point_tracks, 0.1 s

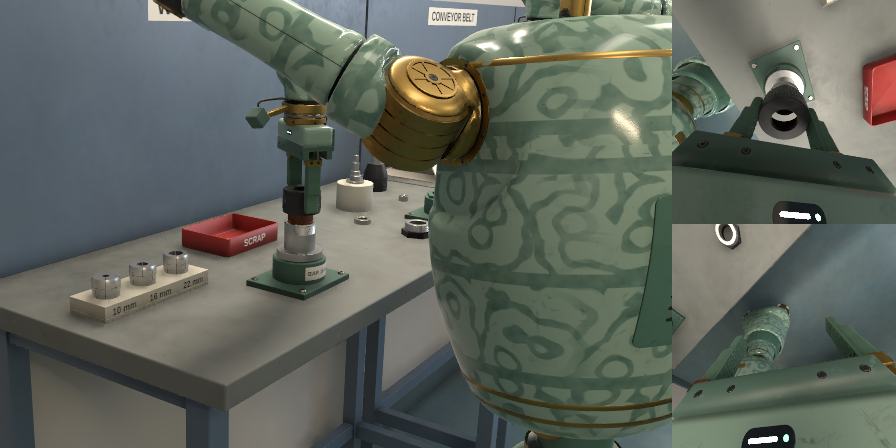R 350 -202 1426, -4 97 25, 86 -10 51, 110. L -52 -37 1253, -4 96 26, -41 -25 88, 59. Base. Camera 422, 4 -97 -26
0: (540.6, 38.8, 1.396)
1: (505.8, 109.4, 1.393)
2: (559.8, 107.5, 1.459)
10: (303.6, 122.0, 1.222)
11: (292.5, 193.6, 1.288)
12: (311.3, 205.1, 1.219)
base: (0.000, 0.000, 0.000)

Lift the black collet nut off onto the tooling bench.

0: (540.7, 38.8, 1.395)
1: (505.9, 109.5, 1.393)
2: (560.0, 107.6, 1.459)
10: (308.0, 105.2, 1.224)
11: (298.8, 178.2, 1.286)
12: (313.5, 187.4, 1.224)
